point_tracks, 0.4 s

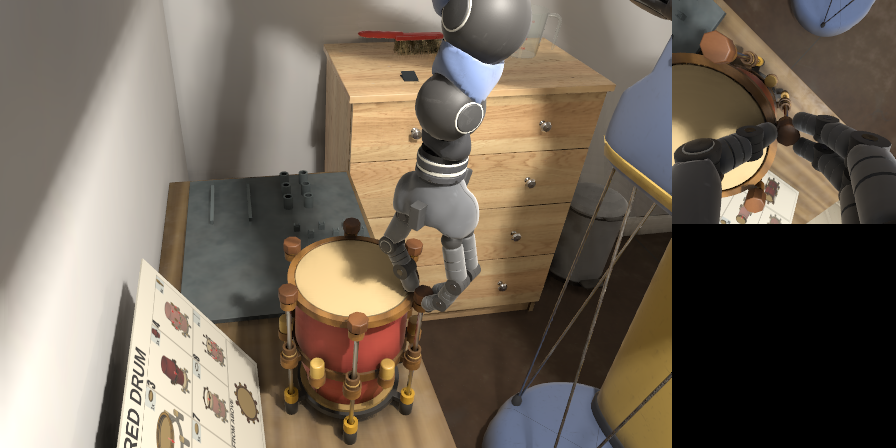R 119 85 763, -3 82 57, 77 38 -51, 16, tips 0 -19 175, 15 18 177, -15 21 178. Base. Camera 782, 3 -81 -58
0: (432.9, 212.4, 0.694)
1: (410.8, 279.1, 0.772)
2: (433.0, 290.7, 0.754)
3: (0.000, -0.019, 0.175)
4: (0.015, 0.018, 0.177)
5: (-0.015, 0.021, 0.178)
base: (0.000, 0.000, 0.000)

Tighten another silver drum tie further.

0: (435.4, 213.2, 0.693)
1: (422.0, 280.5, 0.771)
2: (425.2, 290.7, 0.754)
3: (0.000, -0.009, 0.171)
4: (0.015, 0.012, 0.175)
5: (-0.015, 0.012, 0.175)
